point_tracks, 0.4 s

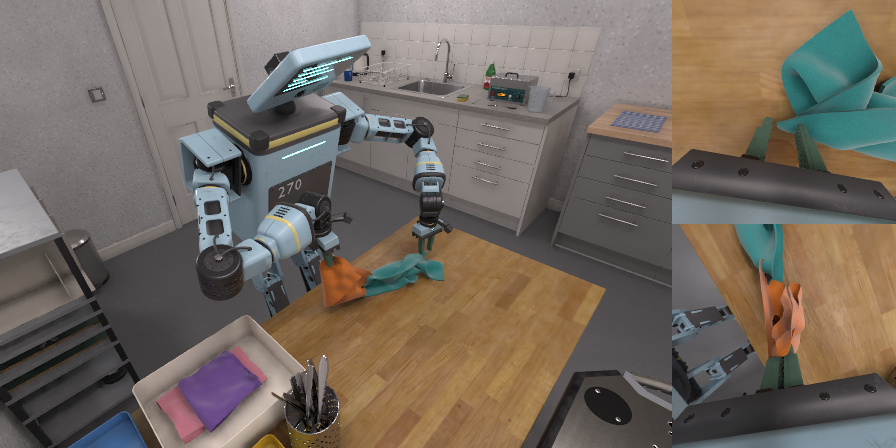R -21 113 1110, 18 78 60, 51 45 -73, 3. L 347 97 1417, 4 84 54, -86 31 -41, 33. Base. Camera 1651, -4 -84 -54
0: (320.0, 229.9, 1.037)
1: (326.1, 258.1, 1.118)
2: (329.9, 262.1, 1.101)
10: (427.3, 222.1, 1.352)
11: (419.2, 250.4, 1.407)
12: (429.5, 245.8, 1.428)
base: (0.000, 0.000, 0.000)

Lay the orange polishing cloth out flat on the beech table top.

0: (319.6, 230.5, 1.038)
1: (326.1, 258.8, 1.118)
2: (329.4, 262.3, 1.103)
10: (427.4, 221.0, 1.350)
11: (419.3, 249.4, 1.405)
12: (429.6, 244.8, 1.427)
